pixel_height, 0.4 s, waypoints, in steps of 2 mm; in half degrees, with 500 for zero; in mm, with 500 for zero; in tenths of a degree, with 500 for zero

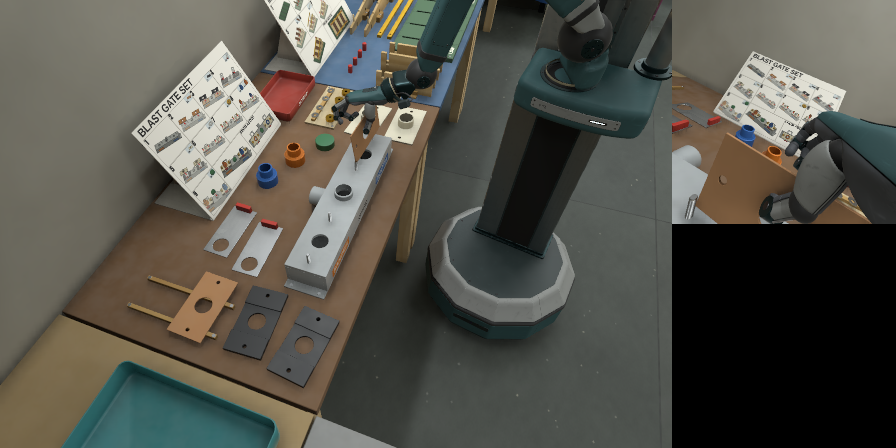R -5 841 1009, -40 88 -26, -90 -31 32, 21, tips 17 22 106, 17 73 108, 6 44 75. Base. Camera 1801, -3 78 63, 100 4 0

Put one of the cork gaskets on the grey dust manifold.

R347127483500500500500t500500499i500500500m500500500 B500500500
